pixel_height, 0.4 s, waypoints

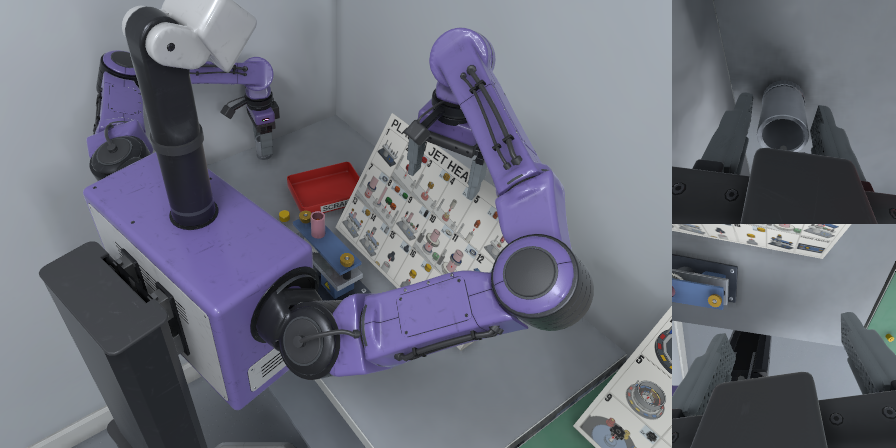R 173 630 757, 0 100 0, 83 0 -56, 94. L -192 976 1308, 0 100 0, 37 0 -93, 52. Base. Camera 1014, 0 70 72, 100 0 0

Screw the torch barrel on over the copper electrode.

L262143038500500500475 B500500500
